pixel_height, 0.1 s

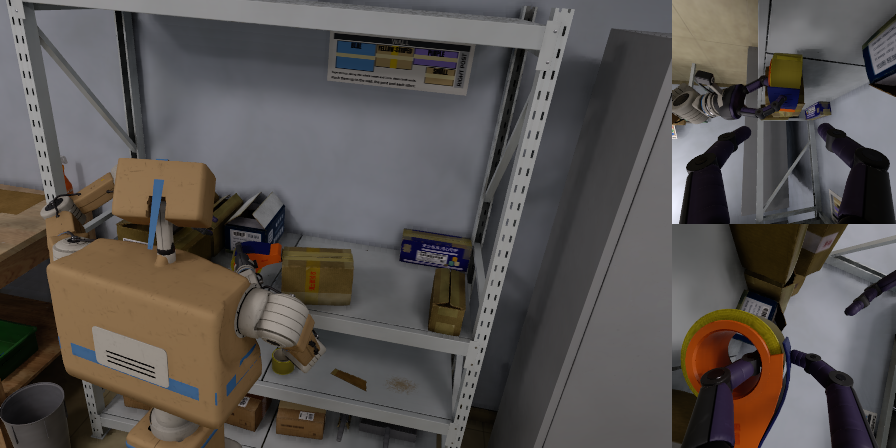R -260 808 1433, -26 3 96, -30 -95 -5, 20, tips 0 -25 147, 0 12 144. L -358 721 1435, 85 53 4, -5 0 100, 78, tips 0 48 146, 0 -47 147. Base. Camera 976, 3 43 90, 100 -7 0

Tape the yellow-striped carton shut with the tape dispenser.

R242252160499498505485t500530487i500464477 L210224255500500500501t500500500i500500500 B500500500
